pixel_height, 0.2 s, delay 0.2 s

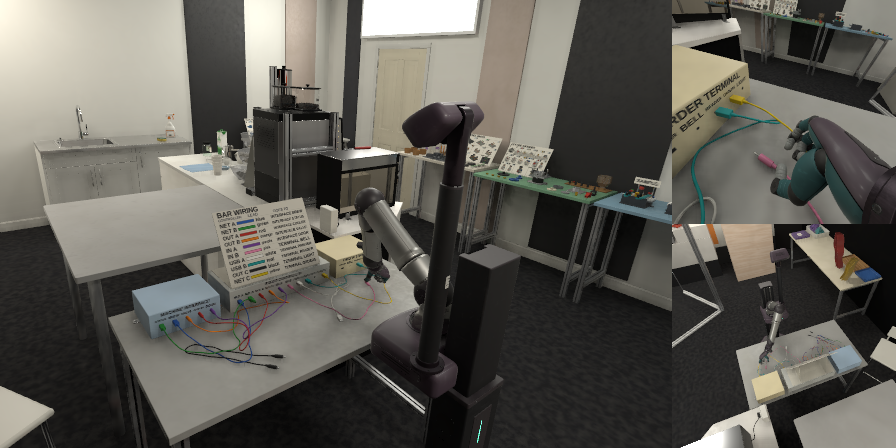R 196 867 1670, -29 88 37, 79 0 61, 12, tips 17 28 106, 17 67 107, 6 43 74, -10 40 66, -21 39 59. Base. Camera 901, 1 34 94, 100 -4 0

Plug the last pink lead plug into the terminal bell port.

R367280015500524501501t500499500i500500500m500500500r500500500l501500499 B500500500
